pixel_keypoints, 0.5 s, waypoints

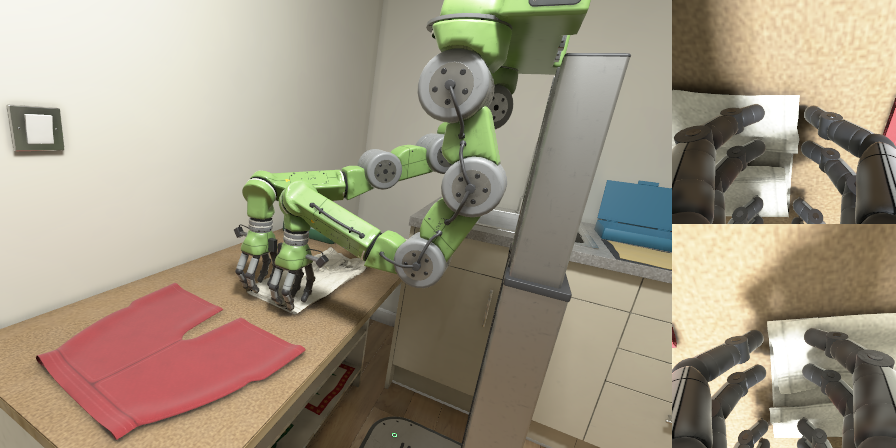R -207 156 942, -10 96 28, 53 -19 83, 35, tips 18 -25 147, 18 26 147, -18 25 147, -18 -26 146. L -110 185 881, -9 96 28, -52 19 -83, 35, tips 18 25 147, 18 -25 147, -18 -25 147, -18 25 147. Base. Camera 466, 10 -96 -28

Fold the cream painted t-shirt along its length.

R423532502413601503430588509t500500500i500500500m500500500r500500500 L457551500447625501463609507t500500500i500500500m500500500r500500500 B500500500
